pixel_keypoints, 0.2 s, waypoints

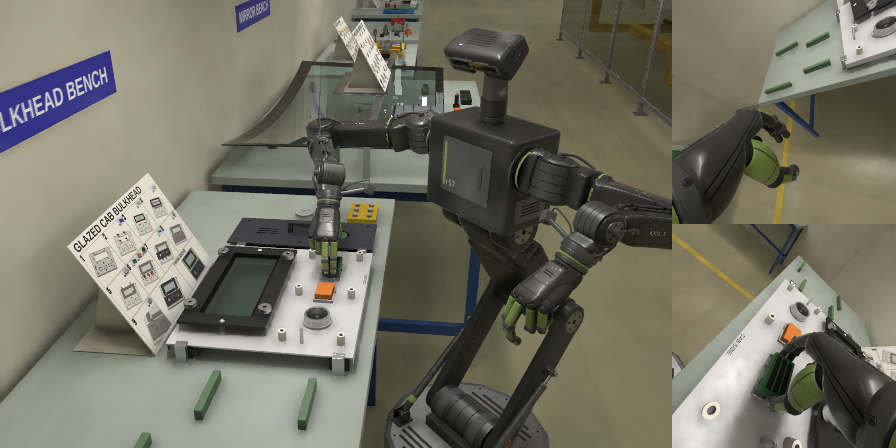R -10 95 1588, 1 90 44, -14 43 -89, 65, tips 15 7 124, 24 86 125, 7 86 125, -10 43 56, -22 42 51. L 338 189 1097, 1 90 43, 92 -18 35, 44, tips 15 -17 124, 23 -76 126, 6 -76 125, -10 -40 66, -22 -39 59. Base. Camera 846, -1 -90 -43

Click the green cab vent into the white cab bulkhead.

R494491500496544496493563505t500523498i499488500m500487498r500499500l501500501 L699570500705651501674665499t500500500m500500500r500500499l500500500 B500500500
